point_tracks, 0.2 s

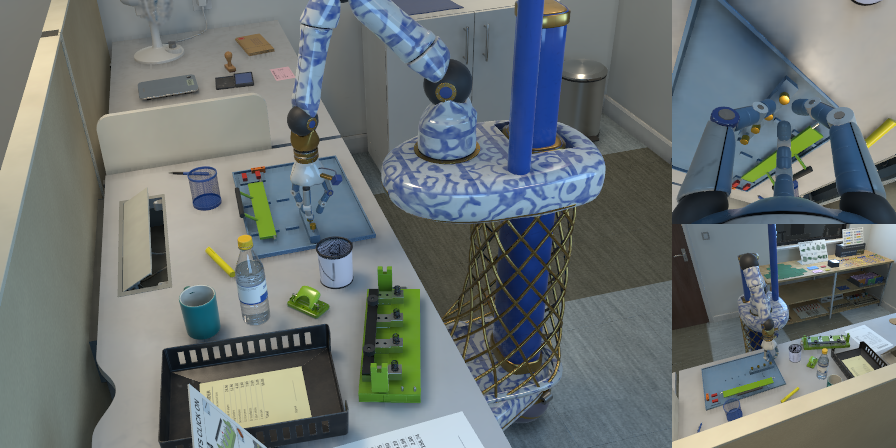R -61 -34 1941, 7 84 54, -92 26 -30, 22, tips 0 -19 147, 17 9 146, -17 10 147. Base. Camera 1106, -6 -84 -54
0: (306.6, 167.9, 1.876)
1: (318.5, 207.4, 1.948)
2: (302.9, 211.7, 1.935)
3: (0.000, -0.019, 0.147)
4: (0.017, 0.009, 0.146)
5: (-0.017, 0.010, 0.147)
base: (0.000, 0.000, 0.000)

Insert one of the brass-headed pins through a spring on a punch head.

0: (306.8, 171.3, 1.881)
1: (318.6, 210.6, 1.952)
2: (303.1, 214.9, 1.940)
4: (0.017, 0.010, 0.147)
5: (-0.017, 0.009, 0.147)
